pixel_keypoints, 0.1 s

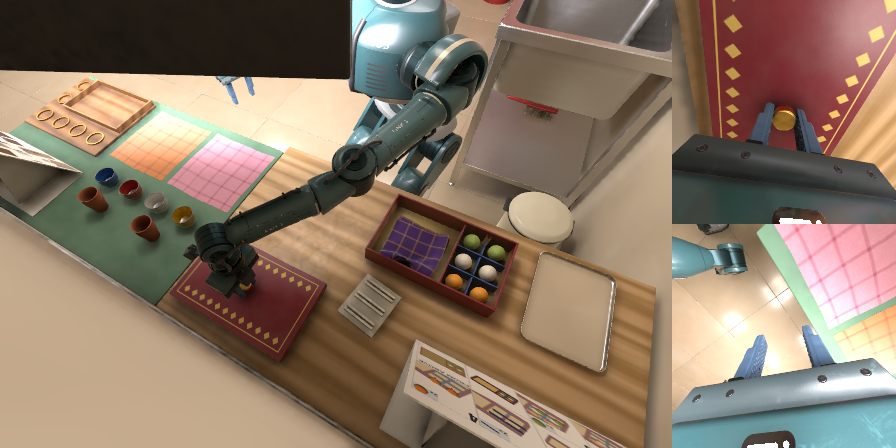R -293 -405 1069, 5 53 85, -77 57 -30, 50. L -214 147 804, 5 54 84, 49 -75 45, 29. Base. Camera 785, -5 -53 -85

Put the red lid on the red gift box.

R395254500 L392554485411582479405594495 B500500500
